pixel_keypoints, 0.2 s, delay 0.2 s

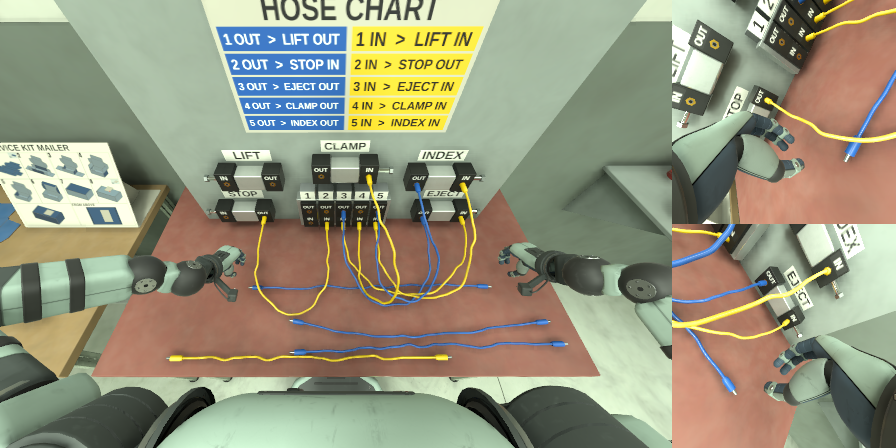R 449 112 630, 11 56 82, -8 -82 57, 21, tips 13 23 105, 20 56 105, 5 56 105, -8 34 55. L -282 124 686, -10 51 85, -25 81 -52, 22, tips 13 -22 105, 20 -56 105, 5 -56 105, -8 -34 56. Base. Head 0 54. Camera 1545, 0 -58 -81

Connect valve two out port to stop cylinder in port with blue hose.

R677552610658593591652568594t500500500m500500500r500500500 L385554518396594507400569516t500500499i500499500m501500499r500500500 B500500500
